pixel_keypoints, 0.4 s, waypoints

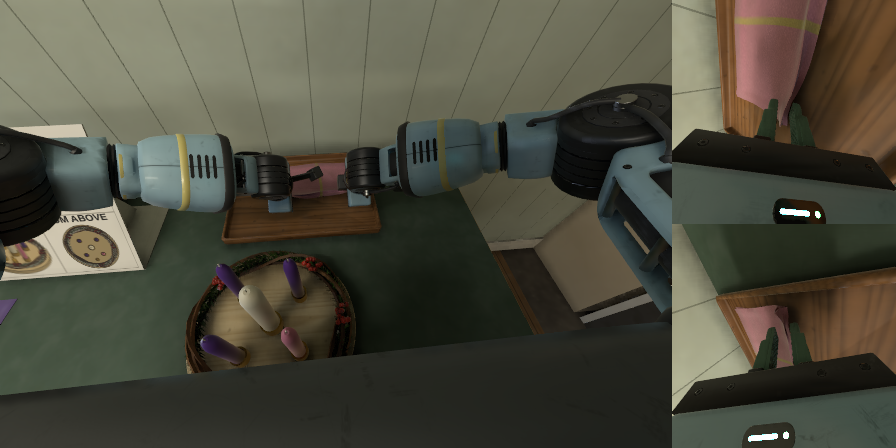R 43 -96 666, -5 1 100, 8 100 0, 18. L -131 -81 656, -5 0 100, 7 100 0, 18. Base. Head -6 54. Camera 515, 0 -58 -81

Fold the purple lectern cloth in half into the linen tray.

R522432489515431491516458491 L440441490450465492448439492 B500500500
